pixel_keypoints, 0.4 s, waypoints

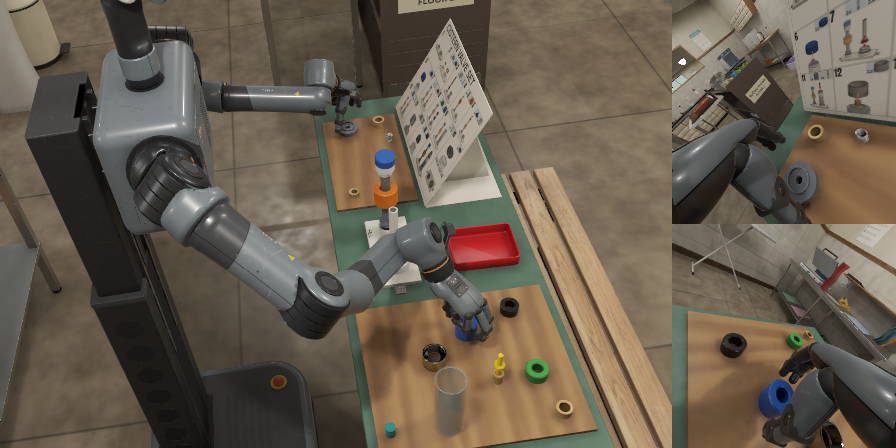R 268 202 1574, 8 71 70, 73 44 -53, 63, tips 17 7 123, 27 87 125, 6 87 125, -13 40 67. L 29 -296 2070, 8 70 71, -39 67 -63, 96, tips 17 13 122, 29 -106 123, 6 -107 124, -13 -41 67. Base. Camera 1310, -8 -71 -70

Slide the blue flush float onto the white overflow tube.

R630588500615631498641658502t500508500i500494500m500493500r500500500 Lt500500500i500500500m500500500r500500500 B500500500
